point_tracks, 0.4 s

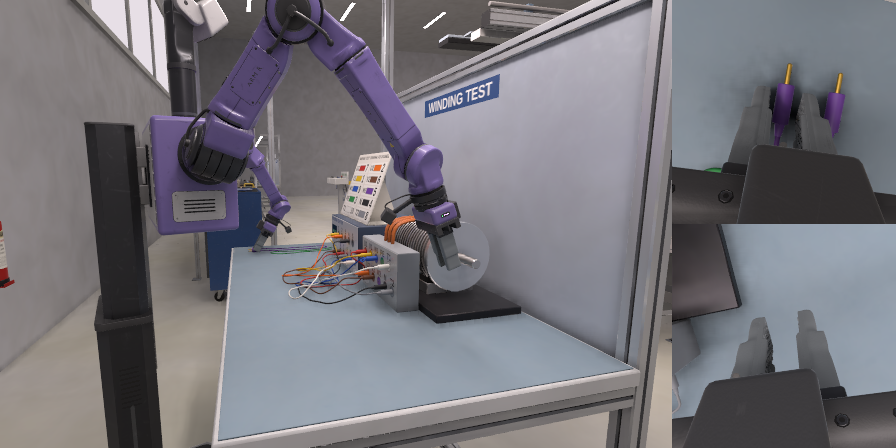R 228 75 763, 34 92 21, 21 14 -97, 22. L -341 104 1625, -47 88 -1, -27 -13 95, 22. Base. Camera 351, -1 -99 -14
0: (430.4, 205.0, 0.738)
1: (442.4, 257.3, 0.783)
2: (452.9, 262.2, 0.742)
10: (269.5, 222.6, 1.627)
11: (256.0, 246.1, 1.646)
12: (256.6, 248.0, 1.605)
base: (0.000, 0.000, 0.000)

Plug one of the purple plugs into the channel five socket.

0: (430.4, 204.9, 0.737)
1: (442.4, 257.3, 0.783)
2: (452.9, 262.2, 0.742)
10: (269.8, 221.6, 1.625)
11: (256.4, 245.5, 1.634)
12: (256.7, 246.4, 1.615)
